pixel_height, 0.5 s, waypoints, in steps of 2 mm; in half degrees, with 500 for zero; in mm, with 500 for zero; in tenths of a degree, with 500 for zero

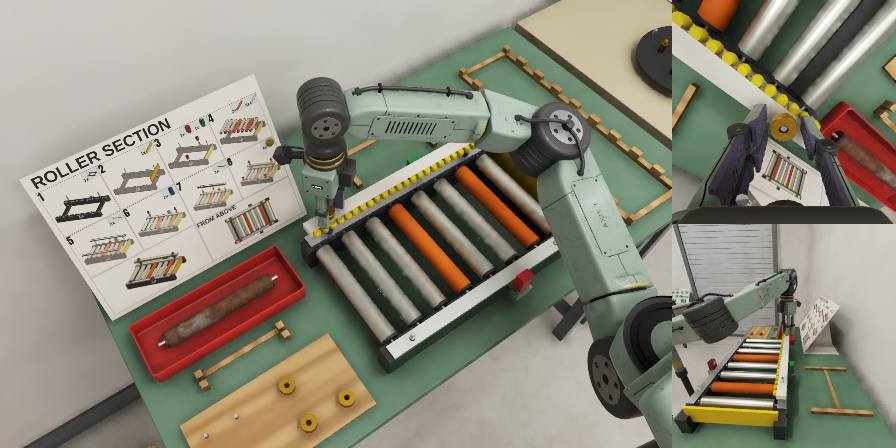R -29 827 570, 0 100 0, -29 0 -96, 36. Base. Camera 1815, -1 84 55, 100 2 0

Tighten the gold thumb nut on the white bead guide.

R327208494500488500480 B500500500
